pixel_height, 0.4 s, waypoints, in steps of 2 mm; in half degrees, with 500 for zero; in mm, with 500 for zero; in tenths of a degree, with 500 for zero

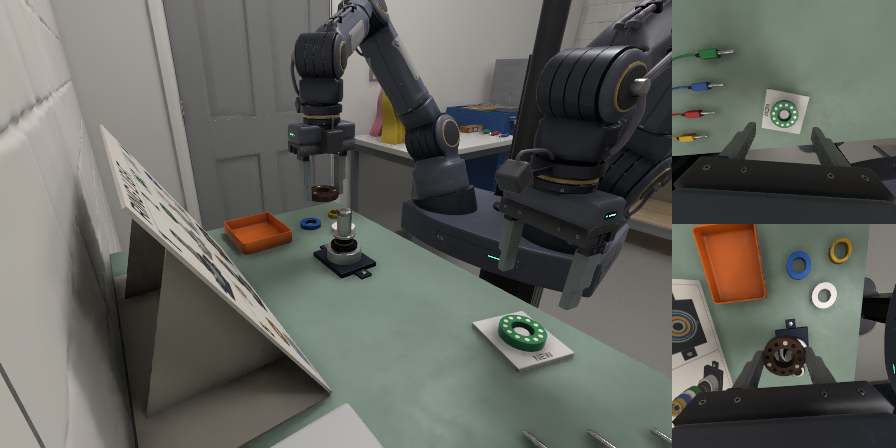R -25 206 614, 0 100 0, 85 0 53, 57. L 249 239 368, 0 100 0, -39 0 92, 79. Base. Camera 1223, 0 41 91, 100 0 0

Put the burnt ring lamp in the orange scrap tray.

R275196492500554501495 L531295477499500501500 B500500500
